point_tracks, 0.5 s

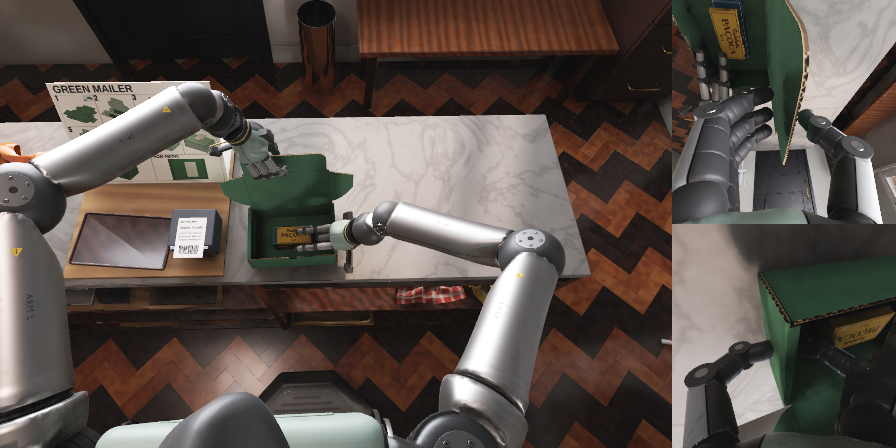R -10 44 1121, -36 14 92, -93 0 -37, 17, tips 0 -19 129, 23 103 129, 0 16 131, -23 100 132. L -144 -148 957, 36 26 90, -6 -95 30, 25, tips 0 24 144, 23 -19 146, 0 -19 146, -23 -20 146. Base. Camera 1940, 1 -40 -92
0: (348.6, 233.7, 1.011)
1: (337.8, 238.7, 1.128)
2: (325.3, 238.9, 1.114)
3: (0.000, -0.019, 0.129)
4: (0.023, 0.103, 0.129)
5: (0.000, 0.016, 0.131)
6: (-0.023, 0.100, 0.132)
10: (246.2, 138.2, 0.849)
11: (274.1, 152.2, 0.964)
12: (274.4, 169.5, 0.950)
13: (0.000, 0.024, 0.144)
14: (0.023, -0.019, 0.146)
15: (0.000, -0.019, 0.146)
16: (-0.023, -0.020, 0.146)
base: (0.000, 0.000, 0.000)

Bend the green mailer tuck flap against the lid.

0: (348.6, 233.6, 1.011)
1: (336.4, 238.7, 1.126)
2: (326.6, 238.9, 1.116)
5: (0.000, 0.007, 0.131)
6: (-0.023, 0.103, 0.129)
10: (245.9, 138.2, 0.849)
11: (273.9, 154.8, 0.962)
12: (274.1, 166.9, 0.952)
13: (0.000, 0.016, 0.144)
14: (0.023, -0.012, 0.146)
15: (0.000, -0.012, 0.146)
16: (-0.023, -0.012, 0.146)
